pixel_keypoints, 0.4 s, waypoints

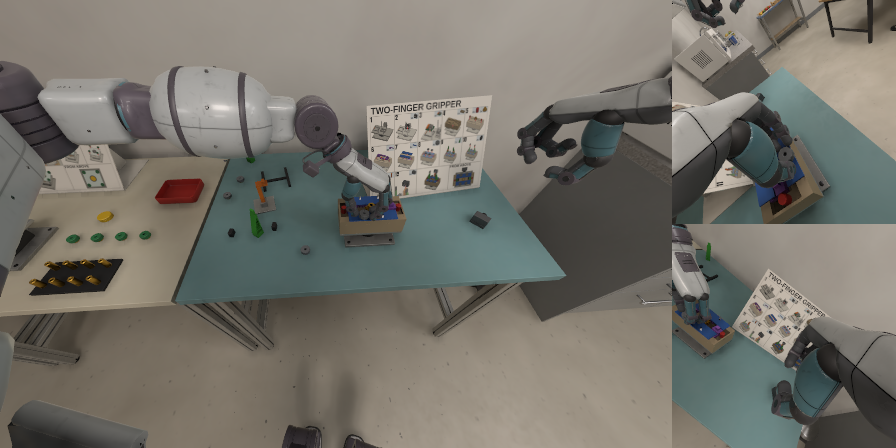R 382 -103 423, 0 63 78, -26 -75 61, 13, tips 24 34 133, 26 82 135, 9 54 93. L 74 -34 583, 0 64 77, -100 -4 3, 27, tips 22 -34 153, 34 -81 154, 8 -81 154. Base. Head 11 51. Camera 561, 0 -63 -77

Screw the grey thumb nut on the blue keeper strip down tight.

R756318499709426495692408503t500500500i499501500m500500500 L532424495519484485535476510t500500500i500500500m501499500 B500500500
